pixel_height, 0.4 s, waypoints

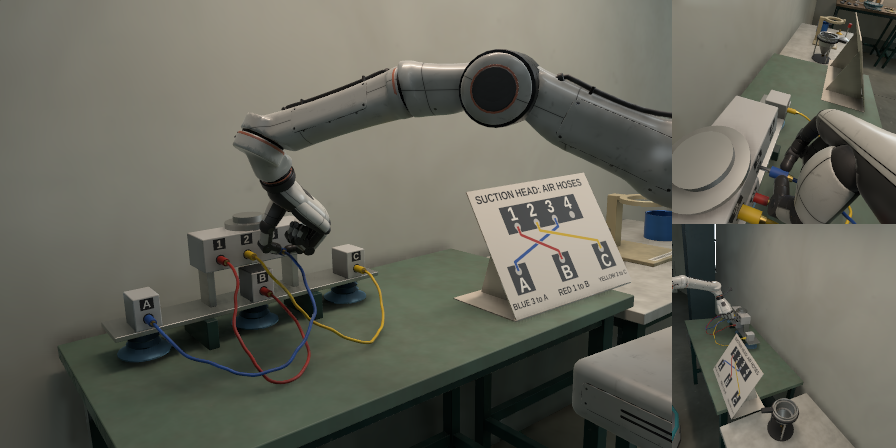R -125 317 1177, -38 89 25, 83 20 53, 0, tips 26 50 155, 26 79 157, 9 64 89, -14 61 79, -32 60 71. Base. Camera 490, -1 21 98, 100 4 0

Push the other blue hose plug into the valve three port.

R279253173500500500499t502520489i504481488m500501499r500500500l501499501 B500500500
